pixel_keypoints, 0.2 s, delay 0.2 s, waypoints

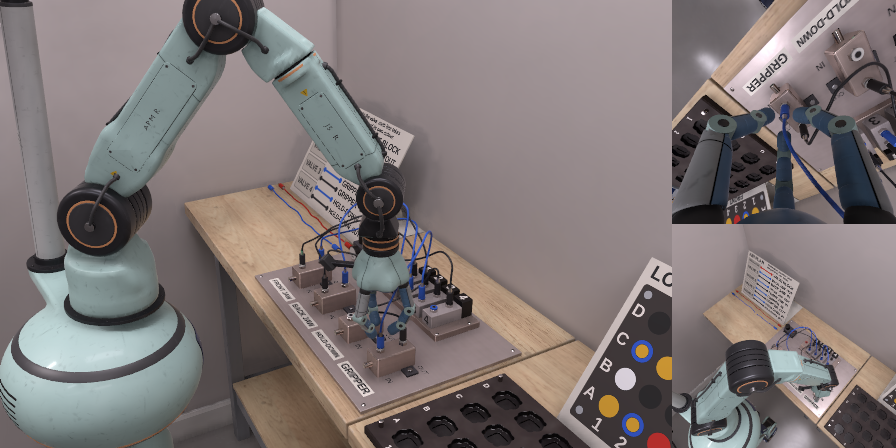R 76 174 1141, 2 90 44, 68 -33 65, 25, tips 0 -21 146, 18 10 147, -18 11 146. Camera 755, -2 -90 -44

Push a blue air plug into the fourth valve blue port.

R542522481532624482550608482t500500500i500500500m500500500
